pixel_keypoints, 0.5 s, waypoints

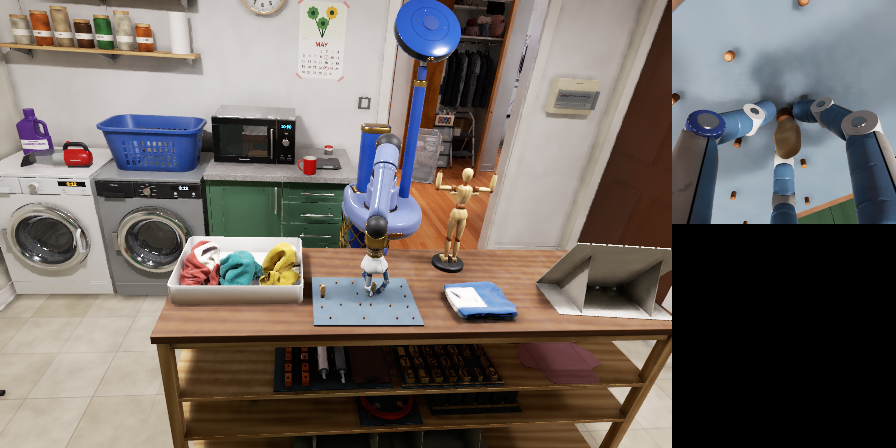R 131 236 1439, -1 90 44, 53 38 -76, 18, tips 0 -17 146, 15 9 146, -15 9 146. Base. Camera 860, 7 -90 -44

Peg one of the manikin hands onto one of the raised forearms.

R538543491534585486538589496t500507497i490494496m510494495 B500500500
